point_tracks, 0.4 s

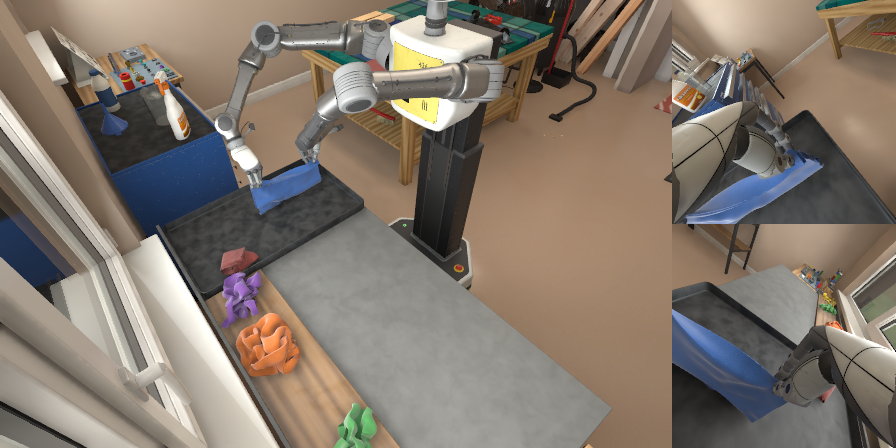R -286 -150 1436, 8 70 71, 59 55 -59, 0, tips 16 37 134, 21 53 135, 6 53 136, -11 52 131. L -91 -256 1533, 7 69 72, 59 55 -59, 2, tips 17 -43 134, 25 -61 136, 7 -60 136, -11 -55 132. Base. Camera 1061, -7 -69 -72
0: (249.8, 155.4, 1.350)
1: (256.0, 180.9, 1.442)
2: (258.6, 183.5, 1.430)
3: (0.016, 0.037, 0.134)
4: (0.021, 0.053, 0.135)
5: (0.006, 0.053, 0.136)
6: (-0.011, 0.052, 0.131)
10: (308.1, 131.6, 1.446)
11: (313.3, 159.1, 1.526)
12: (310.3, 156.6, 1.539)
13: (0.017, -0.043, 0.134)
14: (0.025, -0.061, 0.136)
15: (0.007, -0.060, 0.136)
16: (-0.011, -0.055, 0.132)
base: (0.000, 0.000, 0.000)

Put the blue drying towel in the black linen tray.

0: (254.0, 162.7, 1.347)
1: (259.9, 187.7, 1.438)
2: (262.5, 190.5, 1.426)
3: (0.019, 0.062, 0.124)
4: (0.021, 0.037, 0.128)
5: (0.006, 0.045, 0.132)
10: (312.1, 138.0, 1.443)
11: (316.9, 165.2, 1.523)
12: (314.1, 162.8, 1.535)
13: (0.019, -0.065, 0.125)
14: (0.022, -0.047, 0.130)
15: (0.006, -0.053, 0.132)
16: (-0.011, -0.054, 0.132)
